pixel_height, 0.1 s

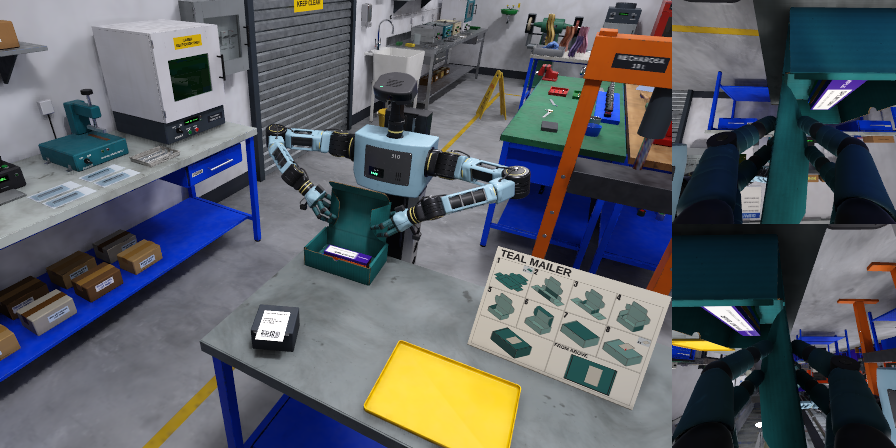R 12 815 1430, 73 57 -37, 45 0 89, 17, tips 19 -19 131, 19 14 132, -19 19 131, -19 -30 131. L 178 814 1347, -73 57 37, -45 0 -89, 19, tips 19 21 131, 19 -14 131, -19 -20 131, -19 32 131. Base. Camera 950, 1 51 86, 100 -2 0

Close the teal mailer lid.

R333215135500500500483t500523490i500467479m500464480r500539484 L379227136500500500481t500481493i500526486m500529487r500470491 B500500500
